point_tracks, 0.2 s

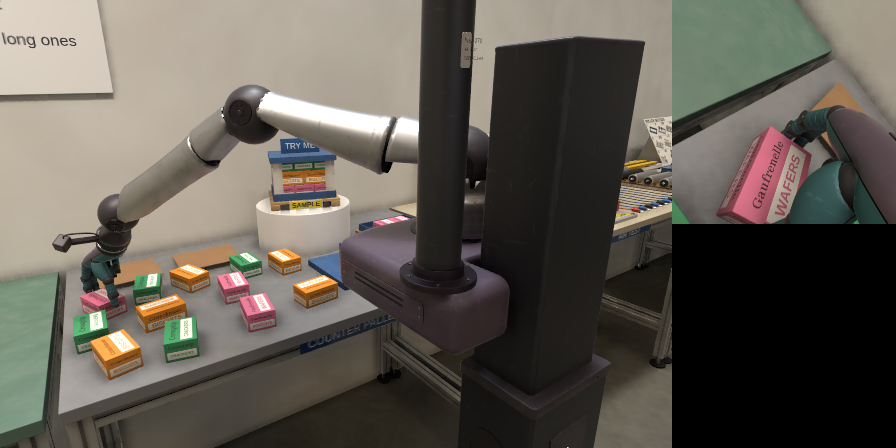R -523 163 949, 3 96 29, -81 -15 57, 82, tips 15 0 124, 24 96 125, 6 97 125, -10 41 58, -21 40 53. Base. Camera 1275, -3 -96 -29
0: (92.0, 245.1, 0.913)
1: (114.1, 300.9, 0.920)
2: (91.9, 289.7, 0.978)
3: (0.015, 0.000, 0.124)
4: (0.024, 0.096, 0.125)
5: (0.006, 0.097, 0.125)
6: (-0.010, 0.041, 0.058)
7: (-0.021, 0.040, 0.053)
base: (0.000, 0.000, 0.000)

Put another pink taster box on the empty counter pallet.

0: (91.7, 243.9, 0.912)
1: (112.0, 299.0, 0.923)
2: (93.1, 289.4, 0.973)
3: (0.015, 0.014, 0.125)
4: (0.024, 0.087, 0.126)
5: (0.006, 0.091, 0.126)
6: (-0.010, 0.041, 0.057)
7: (-0.021, 0.041, 0.051)
